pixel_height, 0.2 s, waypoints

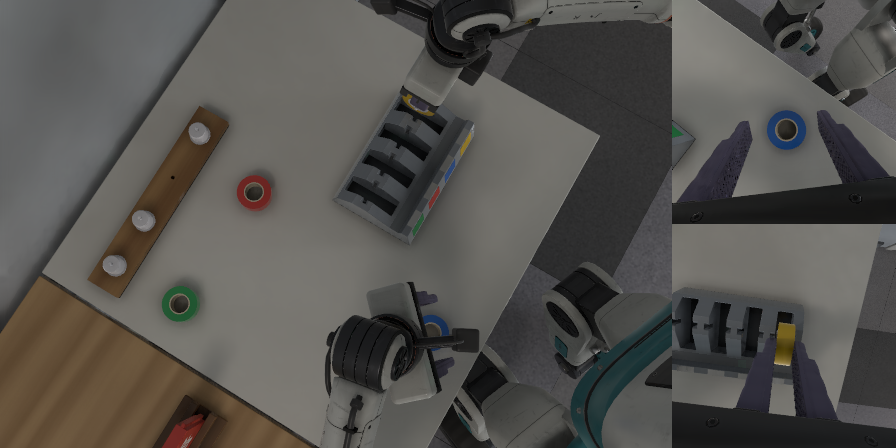R 113 844 327, -5 100 4, 51 0 86, 18. L 127 912 17, 38 92 9, 24 0 -97, 74. Base. Camera 971, -1 98 18, 100 1 0

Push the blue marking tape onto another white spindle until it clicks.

R426093123500500500482 L433331050 B500500500
